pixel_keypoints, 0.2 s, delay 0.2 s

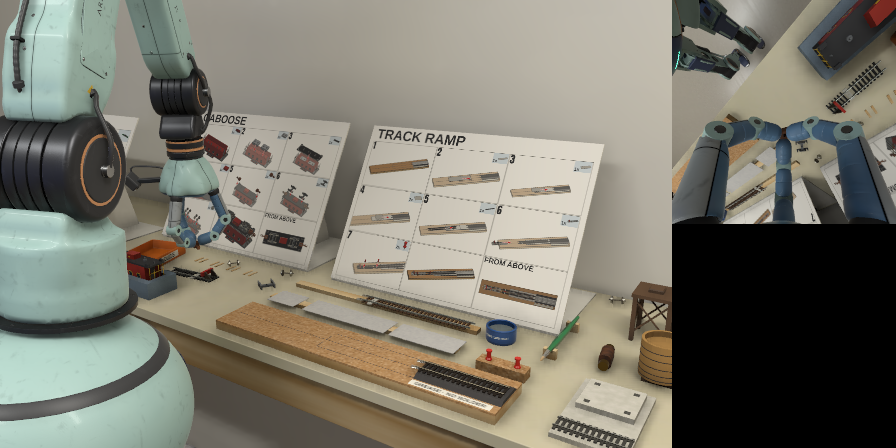R -236 34 1101, 3 96 29, 36 -28 89, 8, tips 0 -12 133, 10 6 133, -11 6 132. Base. Camera 451, -2 -96 -29

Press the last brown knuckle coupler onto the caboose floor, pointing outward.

R314430533320534535325528529t500502498i494498496m506497495 B500500500
